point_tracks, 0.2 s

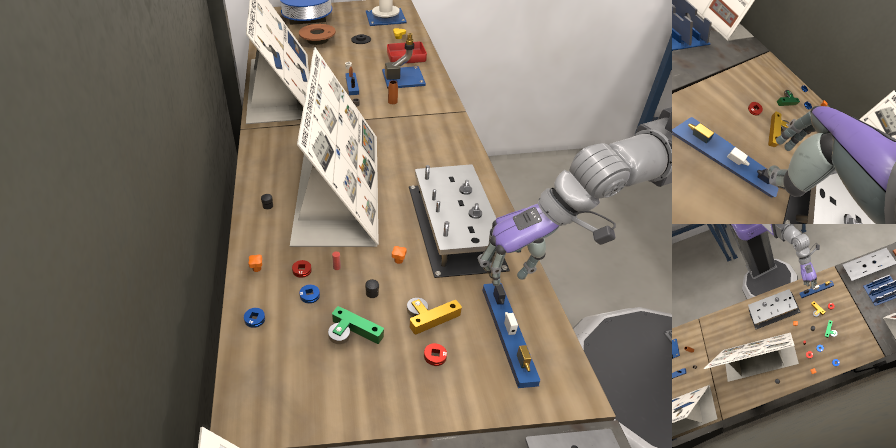R 301 88 962, 5 74 67, -100 8 -3, 32, tips 15 24 122, 24 71 123, 6 71 122, -8 31 78, -18 32 71. Base. Camera 834, -5 -74 -67
0: (520.1, 222.1, 0.882)
1: (522.6, 272.0, 0.963)
2: (492.9, 274.6, 0.962)
3: (0.015, 0.024, 0.122)
4: (0.024, 0.071, 0.123)
5: (0.006, 0.071, 0.122)
6: (-0.008, 0.031, 0.078)
7: (-0.018, 0.032, 0.071)
base: (0.000, 0.000, 0.000)

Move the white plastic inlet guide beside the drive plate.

0: (523.4, 242.0, 0.877)
1: (525.6, 290.7, 0.957)
2: (495.9, 293.4, 0.956)
6: (-0.009, 0.032, 0.078)
